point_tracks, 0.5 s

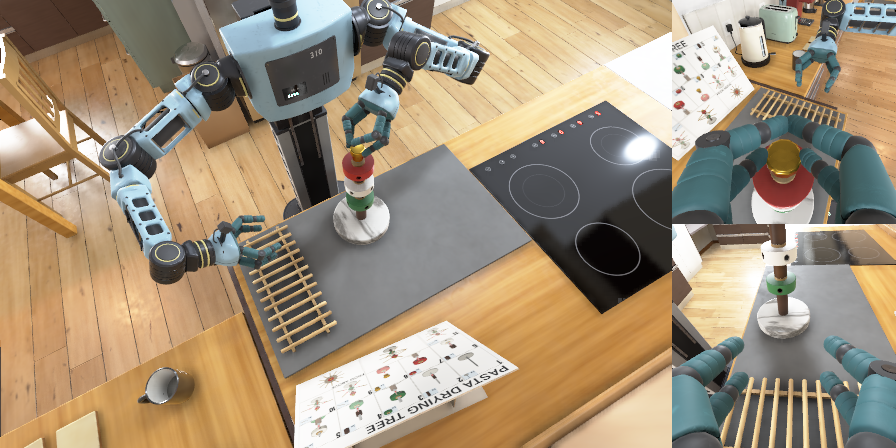R -169 32 820, 77 -21 60, 52 75 -41, 68, tips 19 -42 131, 19 42 131, -19 42 131, -19 -42 131. L 43 -173 747, -50 85 16, -78 -52 36, 0, tips 19 8 126, 19 -3 124, -19 -22 130, -19 21 130. Base. Camera 939, -9 -47 -88
0: (215.6, 249.2, 0.749)
1: (256.9, 222.7, 0.839)
2: (272.9, 250.9, 0.802)
3: (0.019, -0.042, 0.131)
4: (0.019, 0.042, 0.131)
5: (-0.019, 0.042, 0.131)
6: (-0.019, -0.042, 0.131)
10: (383.3, 93.8, 0.728)
11: (351.2, 141.9, 0.751)
12: (358.5, 145.9, 0.744)
13: (0.019, 0.008, 0.126)
14: (0.019, -0.003, 0.124)
15: (-0.019, -0.022, 0.130)
16: (-0.019, 0.021, 0.130)
base: (0.000, 0.000, 0.000)

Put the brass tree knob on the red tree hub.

0: (215.6, 249.1, 0.749)
1: (256.9, 222.6, 0.839)
2: (272.9, 250.9, 0.802)
5: (-0.019, 0.042, 0.132)
10: (383.2, 95.8, 0.733)
11: (351.4, 143.5, 0.756)
12: (358.6, 147.5, 0.749)
13: (0.019, 0.010, 0.126)
14: (0.019, -0.003, 0.123)
15: (-0.019, 0.000, 0.121)
16: (-0.019, 0.000, 0.121)
